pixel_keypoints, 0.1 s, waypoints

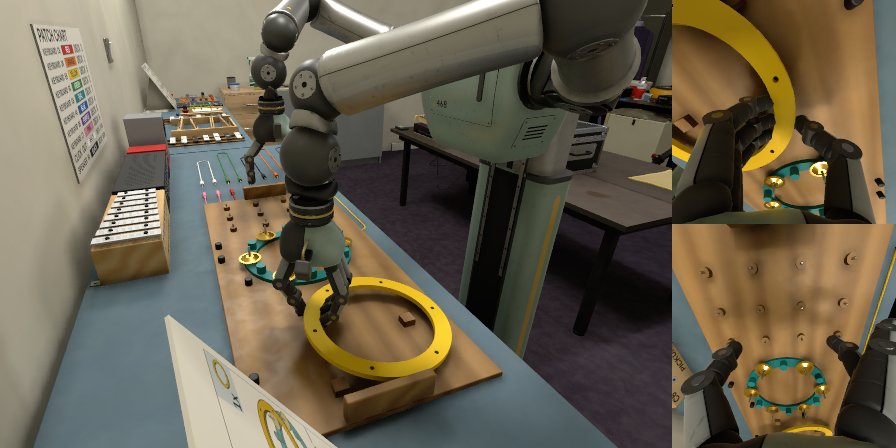R -145 -119 945, 0 90 43, 93 -15 32, 100, tips 0 -60 145, 23 100 131, 0 58 147, -23 103 129. L -34 124 593, -1 90 44, -99 -7 13, 19, tips 0 20 144, 23 -20 147, 0 -16 147, -23 -20 147. Base. Camera 1239, 0 -90 -43

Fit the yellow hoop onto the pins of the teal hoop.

R436351500413430499464421501t500500500i500503497m500500500r500500500 L474509498468614496484617499t500480492i500512496m500510496r500513496
